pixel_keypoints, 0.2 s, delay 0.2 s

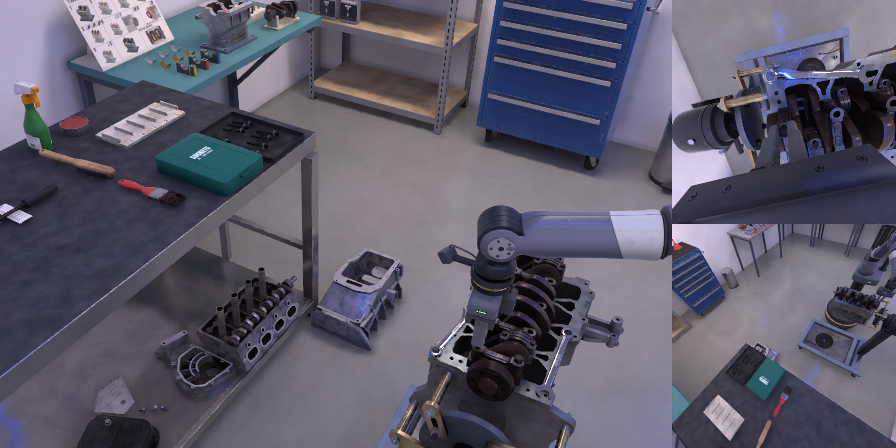R 250 194 1149, -1 80 60, 39 -55 74, 13. Base. Camera 1864, 2 -80 -60

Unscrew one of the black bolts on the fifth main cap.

R652588500638677496645652503 B500500500
